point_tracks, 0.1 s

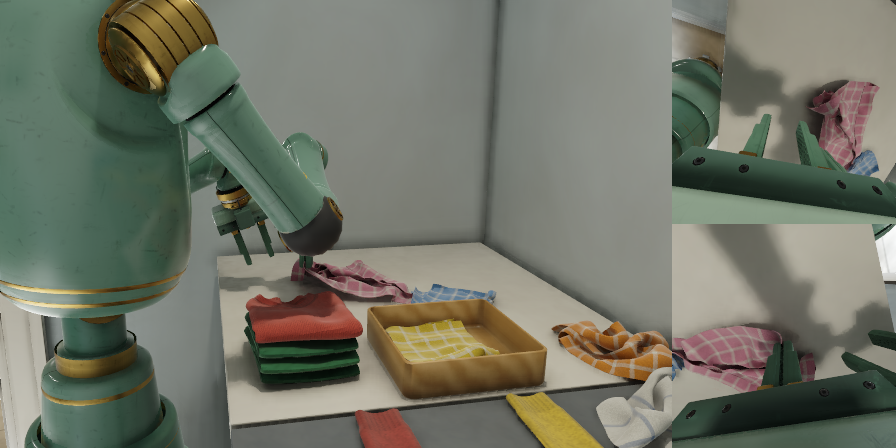R -59 72 1202, 1 95 31, -99 -3 13, 2. L -157 61 1233, 28 88 39, 93 -35 12, 36. Base. Camera 1222, 1 -97 -24
0: (303.7, 201.1, 1.166)
1: (310.5, 259.9, 1.201)
2: (299.7, 259.4, 1.204)
10: (237.2, 200.4, 1.187)
11: (270.7, 248.2, 1.237)
12: (244.6, 258.1, 1.230)
base: (0.000, 0.000, 0.000)

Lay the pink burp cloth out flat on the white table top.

0: (297.5, 202.8, 1.138)
1: (303.9, 262.7, 1.175)
2: (293.5, 262.6, 1.175)
10: (237.3, 200.4, 1.186)
11: (270.8, 248.2, 1.236)
12: (244.6, 258.2, 1.230)
